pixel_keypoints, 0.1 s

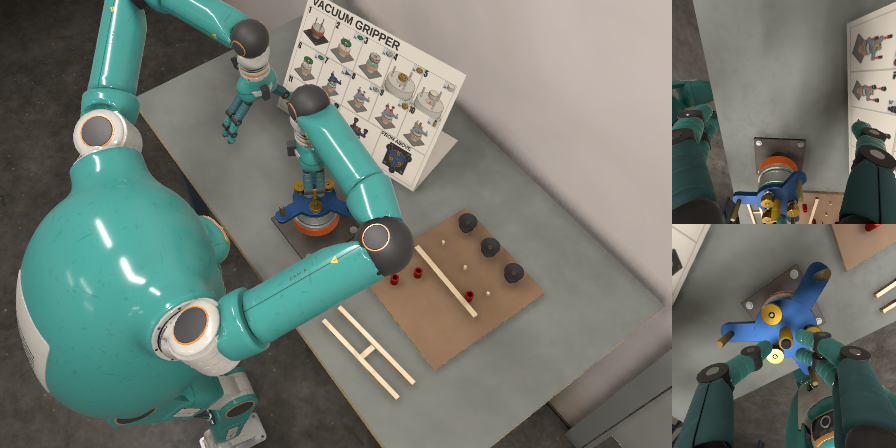R -47 -86 1342, 0 52 86, 11 85 -51, 25, tips 0 -22 146, 12 20 146, -12 20 147. L -163 -230 1439, 0 51 86, 82 -49 30, 126, tips 0 84 140, 12 -83 141, -12 -83 141. Base. Camera 1284, 0 -51 -86

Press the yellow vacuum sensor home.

R475379489475422489477444491t500501499i500500500m500499500 L420286500t500501500i500501500m500500500 B500500500
